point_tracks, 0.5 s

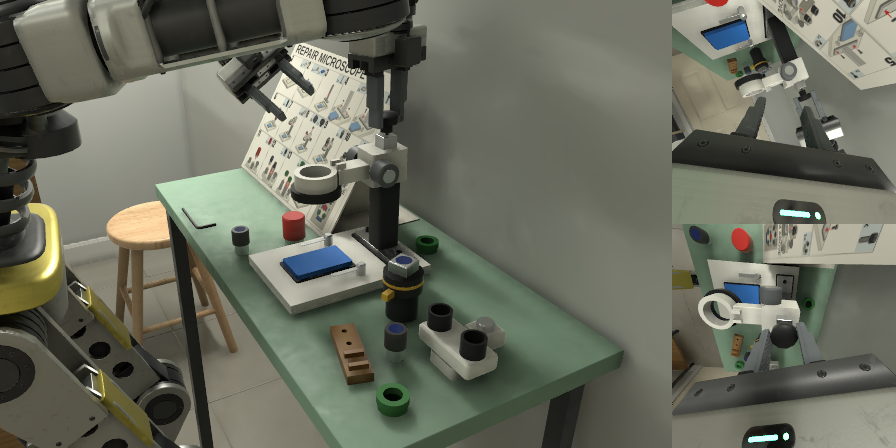R 72 -154 877, 1 89 45, 70 -33 63, 35. L -68 -193 960, 67 64 -39, 72 -69 10, 50. Base. Camera 484, -1 -90 -44
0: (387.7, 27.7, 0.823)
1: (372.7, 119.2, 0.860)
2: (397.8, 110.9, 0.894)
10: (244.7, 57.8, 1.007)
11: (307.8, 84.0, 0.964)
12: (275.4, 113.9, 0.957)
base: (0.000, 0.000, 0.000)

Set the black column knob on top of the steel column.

0: (387.2, 30.0, 0.825)
1: (369.8, 118.0, 0.875)
2: (400.4, 116.1, 0.881)
10: (244.9, 57.8, 1.007)
11: (308.0, 84.1, 0.964)
12: (275.5, 114.0, 0.957)
